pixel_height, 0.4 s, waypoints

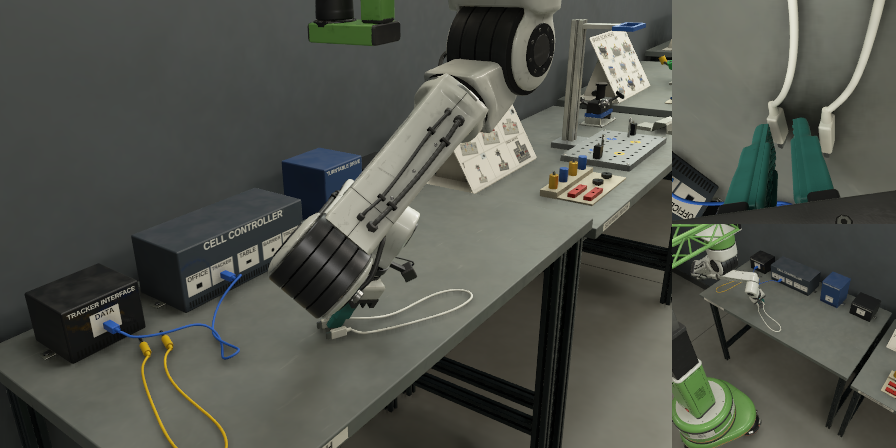R -34 601 1033, -47 86 21, 38 41 -83, 17. Base. Camera 629, -2 38 92, 100 5 0

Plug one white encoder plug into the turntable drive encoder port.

R331315022500500500500 B500500500
